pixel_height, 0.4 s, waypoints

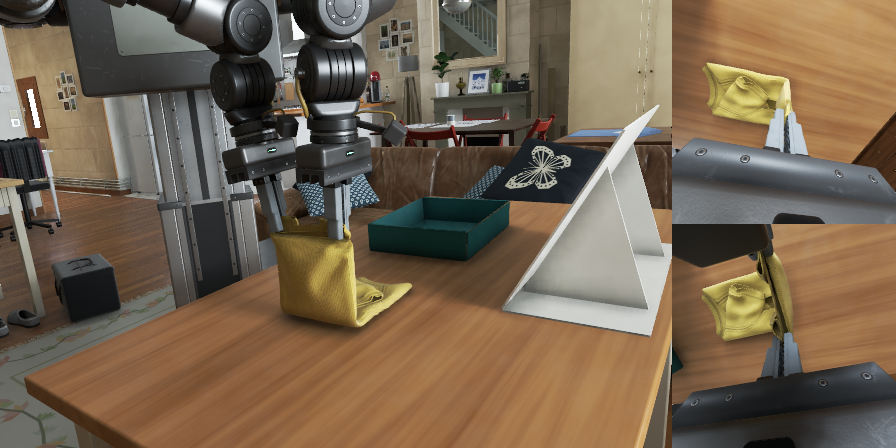R -103 183 763, 15 98 -9, -59 1 -81, 3. L -12 184 698, -4 100 4, -59 1 -81, 4. Base. Camera 338, -2 24 97, 100 8 0

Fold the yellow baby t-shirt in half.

R283218157500500500497 L342224157500500500497 B500500500
